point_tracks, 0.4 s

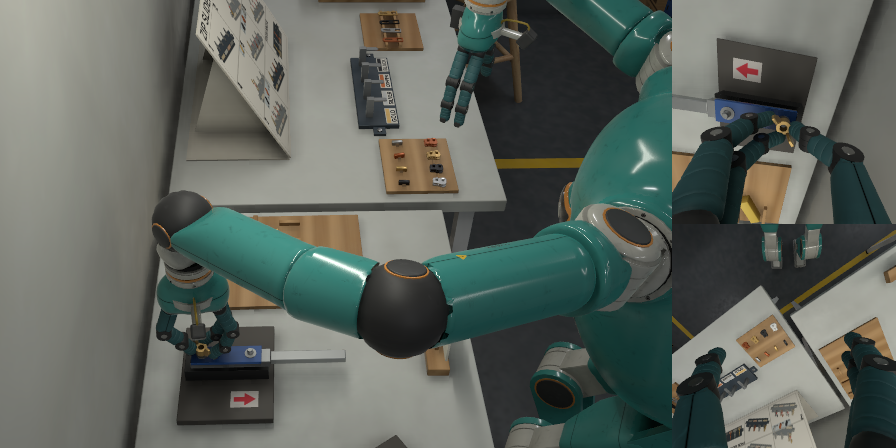R 209 -208 1277, -3 72 69, -47 60 -65, 126, tips 0 -75 146, 12 74 147, -12 74 147. L -185 165 1115, -3 72 70, -99 9 -14, 7, tips 0 14 145, 12 -17 146, -12 -5 145. Camera 971, 3 -72 -69
0: (481.1, 21.1, 1.194)
1: (485.5, 67.1, 1.324)
2: (451.6, 113.8, 1.230)
3: (0.000, -0.075, 0.146)
4: (0.012, 0.074, 0.147)
5: (-0.012, 0.074, 0.147)
10: (191.4, 285.5, 1.032)
11: (189.2, 344.9, 1.113)
12: (209.4, 342.7, 1.117)
13: (0.000, 0.014, 0.145)
14: (0.012, -0.017, 0.146)
15: (-0.012, -0.005, 0.145)

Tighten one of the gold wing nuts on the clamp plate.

0: (481.4, 21.0, 1.193)
1: (485.7, 67.1, 1.324)
2: (451.9, 113.8, 1.229)
10: (191.3, 285.7, 1.031)
11: (194.2, 341.1, 1.118)
12: (205.2, 348.1, 1.110)
13: (0.000, 0.000, 0.139)
14: (0.012, -0.006, 0.142)
15: (-0.012, 0.001, 0.143)
